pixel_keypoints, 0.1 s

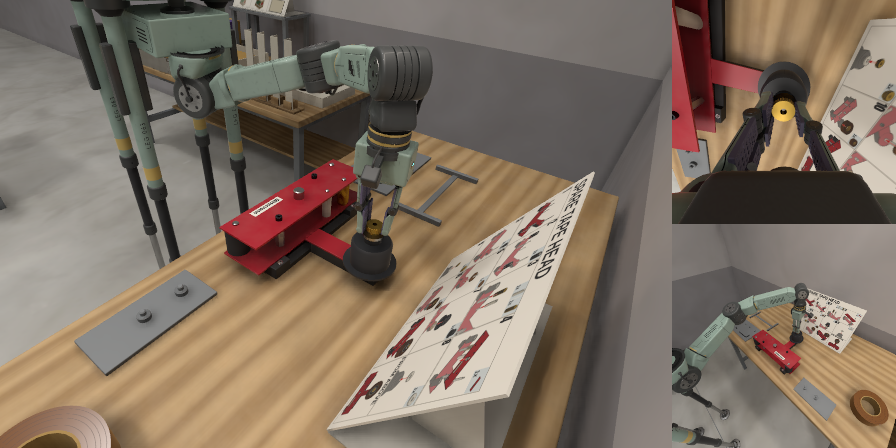R 68 -5 655, -6 79 62, 92 28 -27, 27. Base. Camera 522, 5 -79 -61

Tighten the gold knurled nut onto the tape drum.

R548401500534490498543498502
